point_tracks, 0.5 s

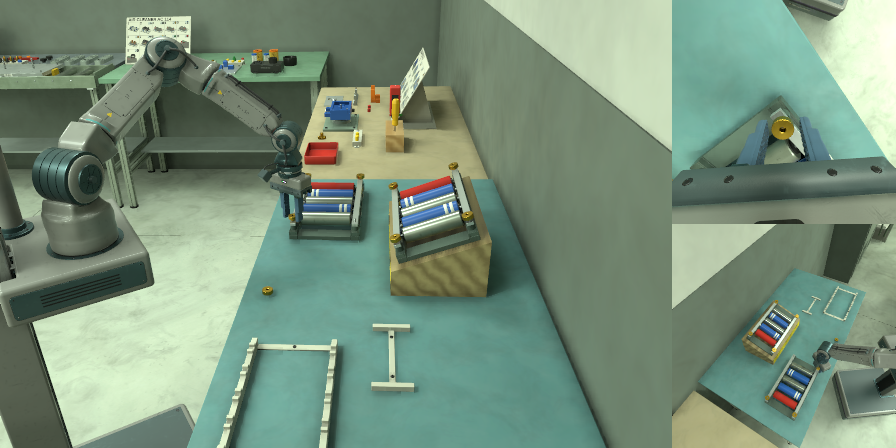R -119 -26 1628, 3 89 45, -79 -26 56, 36. Base. Camera 1637, -3 -89 -46
0: (288.9, 173.1, 1.573)
1: (299.4, 216.3, 1.612)
2: (284.2, 211.2, 1.643)
base: (0.000, 0.000, 0.000)

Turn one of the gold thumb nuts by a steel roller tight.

0: (289.1, 173.4, 1.571)
1: (302.1, 212.6, 1.631)
2: (282.0, 215.2, 1.621)
